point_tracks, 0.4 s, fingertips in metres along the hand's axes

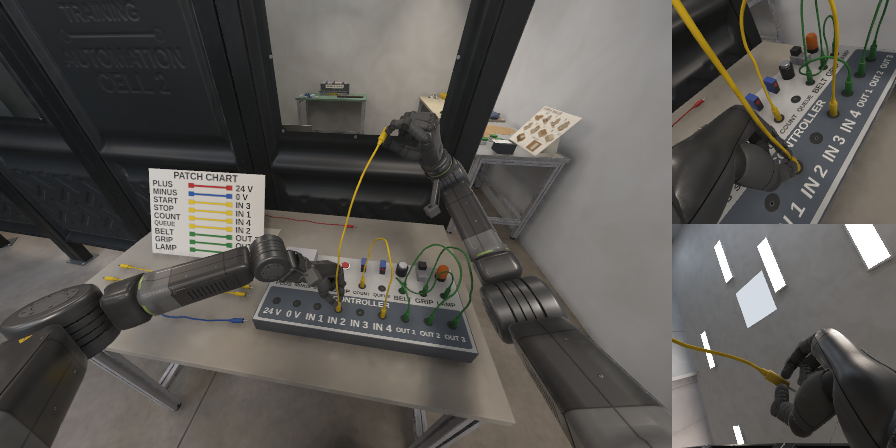R 93 -185 440, -93 -36 2, 6 -20 -98, 2, tips 17 33 107, 19 56 109, 7 45 63, -10 43 56, -22 42 51. L 2 189 564, 26 88 41, -67 47 -58, 0, tips 16 -37 124, 16 -55 126, 6 -44 66, -10 -41 60, -22 -40 54. Base. Head 0 34. Camera 1384, 0 -79 -61
0: (440.1, 150.2, 0.438)
1: (381.1, 132.0, 0.451)
2: (384.0, 125.3, 0.430)
3 thumb: (0.017, 0.033, 0.107)
4 index: (0.019, 0.056, 0.109)
5 middle: (0.007, 0.045, 0.063)
6 ring: (-0.010, 0.043, 0.056)
7 little: (-0.022, 0.042, 0.051)
10: (322.4, 259.7, 0.515)
11: (333.3, 300.9, 0.558)
12: (338.6, 295.6, 0.570)
13 thumb: (0.016, -0.037, 0.124)
14 index: (0.016, -0.055, 0.126)
15 middle: (0.006, -0.044, 0.066)
16 ring: (-0.010, -0.041, 0.060)
17 little: (-0.022, -0.040, 0.054)
base: (0.000, 0.000, 0.000)
head: (-0.001, 0.601)

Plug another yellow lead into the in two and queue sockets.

0: (442.9, 150.7, 0.428)
1: (380.7, 141.2, 0.459)
2: (381.9, 134.1, 0.440)
3 thumb: (0.019, 0.050, 0.096)
4 index: (0.022, 0.041, 0.099)
5 middle: (0.007, 0.044, 0.064)
7 little: (-0.022, 0.041, 0.051)
10: (304.3, 247.8, 0.498)
11: (315.5, 292.8, 0.538)
12: (324.8, 284.0, 0.558)
13 thumb: (0.015, -0.027, 0.124)
14 index: (0.014, -0.066, 0.125)
15 middle: (0.006, -0.044, 0.071)
16 ring: (-0.010, -0.040, 0.064)
17 little: (-0.021, -0.039, 0.060)
head: (-0.003, 0.601)
